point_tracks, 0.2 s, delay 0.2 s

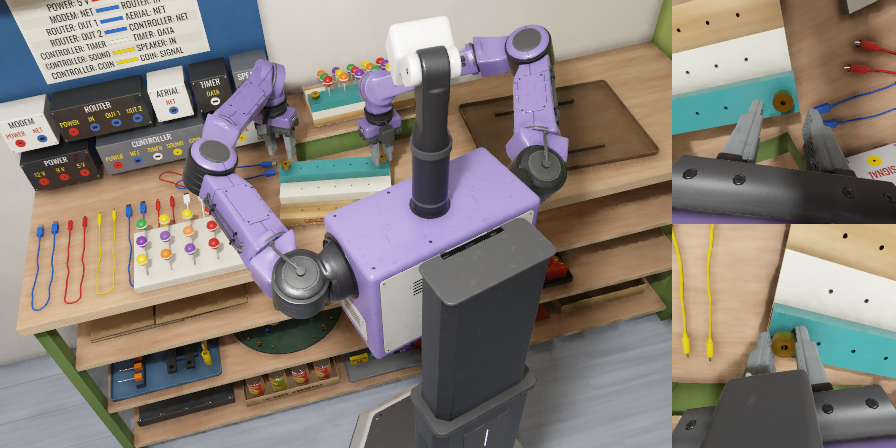R 115 -169 1605, 10 68 73, -90 37 -23, 25. L -134 -183 1586, 10 68 72, -92 -22 33, 42. Base. Camera 1159, -9 -68 -73
0: (378.4, 117.5, 1.517)
1: (388.5, 152.7, 1.610)
2: (372.7, 158.9, 1.599)
10: (273.1, 110.1, 1.499)
11: (270.1, 147.0, 1.597)
12: (292.4, 151.5, 1.576)
base: (0.000, 0.000, 0.000)

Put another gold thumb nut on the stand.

0: (378.4, 118.2, 1.518)
1: (390.6, 151.8, 1.614)
2: (370.7, 160.9, 1.598)
10: (273.6, 111.3, 1.502)
11: (271.0, 148.5, 1.598)
12: (292.5, 152.2, 1.580)
